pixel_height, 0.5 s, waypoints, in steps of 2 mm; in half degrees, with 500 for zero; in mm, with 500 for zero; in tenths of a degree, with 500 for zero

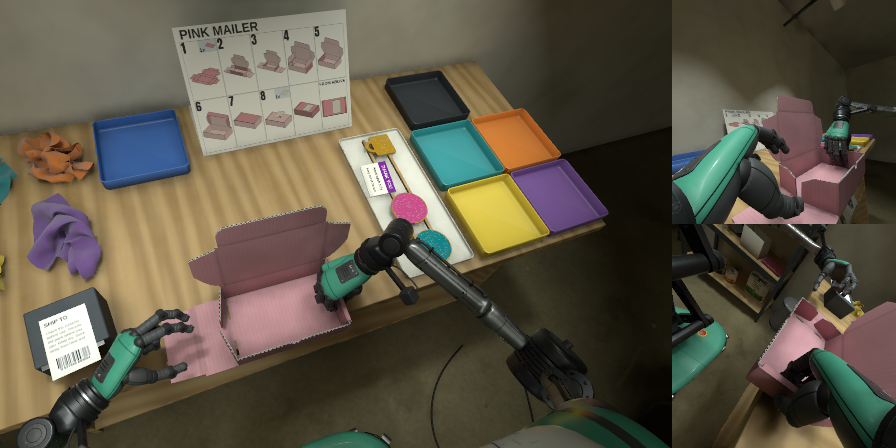R 114 823 320, 7 100 3, -92 8 -37, 4, tips 16 40 122, 23 58 125, 4 58 125, -12 59 121, -27 58 108. L -173 757 198, 78 50 38, -6 66 -74, 67, tips 14 -5 125, 23 -80 125, 3 -93 126, -10 -40 65, -22 -39 59. Base. Camera 1654, 11 84 53, 99 -13 0

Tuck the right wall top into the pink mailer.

R340300414500499499497t502528486i497481492m500493497r501497499l500500500 L173358447527506530501t500500500i500500500m500500500r500500500l500500500 B500500500
